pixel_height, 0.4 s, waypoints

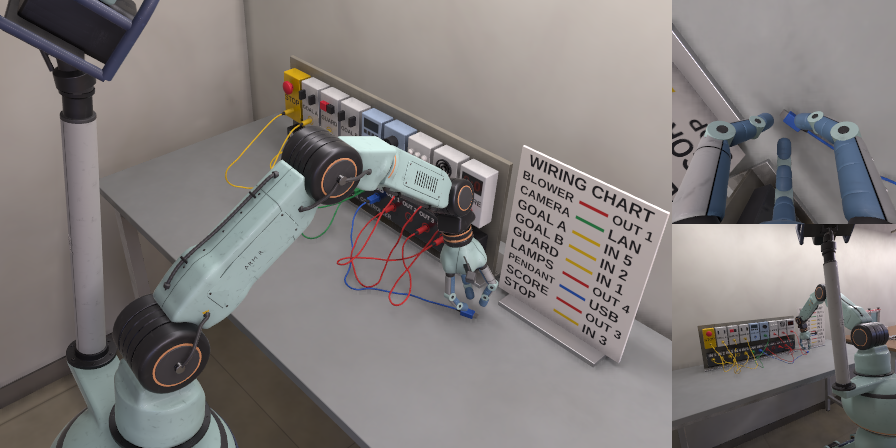R 280 996 1097, 26 96 -13, -85 29 44, 29, tips 0 -22 147, 19 12 147, -19 11 147. Base. Camera 1044, 0 59 81, 100 1 0

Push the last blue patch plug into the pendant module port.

R468307022500505500499t500499500i500500500m499500500 B500500500
